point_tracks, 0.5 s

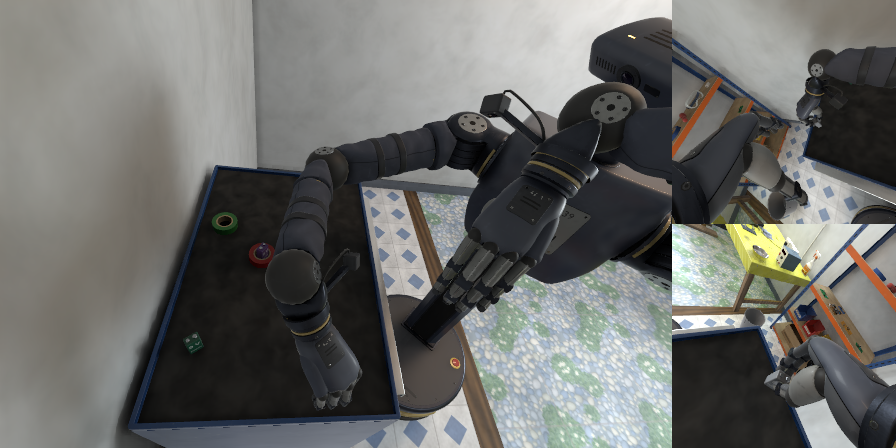R -9 258 511, -17 66 73, 66 62 -41, 12, tips 15 34 124, 21 61 126, 3 60 126, -13 54 122, -27 56 109. L 175 55 417, -17 66 73, 65 -48 58, 96, tips 15 12 123, 21 -106 124, 4 -106 125, -13 -107 122, -28 -104 102. Camera 632, 17 -66 -73
0: (342.9, 350.2, 0.423)
1: (323.7, 367.6, 0.517)
2: (336.0, 383.1, 0.504)
3: (0.015, 0.034, 0.124)
4: (0.021, 0.061, 0.126)
5: (0.003, 0.060, 0.126)
6: (-0.013, 0.054, 0.122)
7: (-0.027, 0.056, 0.109)
10: (514.0, 201.3, 0.329)
11: (477.6, 241.4, 0.450)
12: (442.9, 288.7, 0.383)
13: (0.015, 0.012, 0.123)
14: (0.021, -0.106, 0.124)
15: (0.004, -0.106, 0.125)
16: (-0.013, -0.107, 0.122)
17: (-0.028, -0.104, 0.102)

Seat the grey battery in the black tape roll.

0: (342.7, 349.9, 0.421)
1: (325.7, 370.1, 0.513)
2: (333.5, 380.0, 0.505)
3: (0.017, 0.052, 0.117)
4: (0.020, 0.047, 0.122)
5: (0.004, 0.053, 0.123)
6: (-0.013, 0.053, 0.122)
7: (-0.027, 0.055, 0.109)
10: (513.9, 201.3, 0.329)
11: (477.5, 241.4, 0.450)
12: (442.8, 288.7, 0.383)
